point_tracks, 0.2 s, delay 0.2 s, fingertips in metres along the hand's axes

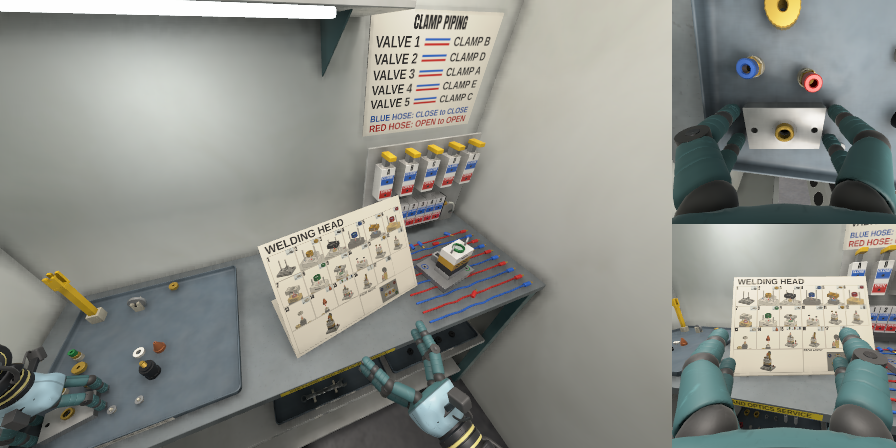R 113 239 453, -51 -59 63, 86 -32 40, 112, tips 19 -66 131, 19 66 131, -19 66 131, -19 -66 131. L -553 389 486, 0 78 63, 85 -33 40, 91, tips 19 54 131, 19 -54 131, -19 -53 131, -19 54 131. Base. Camera 1480, 0 -78 -62
0: (443.6, 416.5, 0.377)
1: (365.9, 367.0, 0.426)
2: (418.1, 330.5, 0.479)
3 thumb: (0.019, -0.066, 0.131)
4 index: (0.019, 0.066, 0.131)
5 middle: (-0.019, 0.066, 0.131)
6 ring: (-0.019, -0.066, 0.131)
10: (18.0, 392.6, 0.411)
11: (101.0, 394.9, 0.509)
12: (30.2, 430.1, 0.464)
13 thumb: (0.019, 0.054, 0.131)
14 index: (0.019, -0.054, 0.131)
15 middle: (-0.019, -0.053, 0.131)
16 ring: (-0.019, 0.054, 0.131)
base: (0.000, 0.000, 0.000)

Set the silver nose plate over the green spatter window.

0: (443.8, 416.7, 0.377)
1: (366.1, 367.0, 0.426)
2: (418.3, 330.6, 0.479)
10: (19.4, 392.6, 0.412)
11: (98.4, 396.5, 0.508)
12: (35.7, 428.0, 0.468)
13 thumb: (0.019, 0.049, 0.132)
14 index: (0.019, -0.047, 0.132)
15 middle: (-0.019, -0.047, 0.132)
16 ring: (-0.019, 0.047, 0.132)
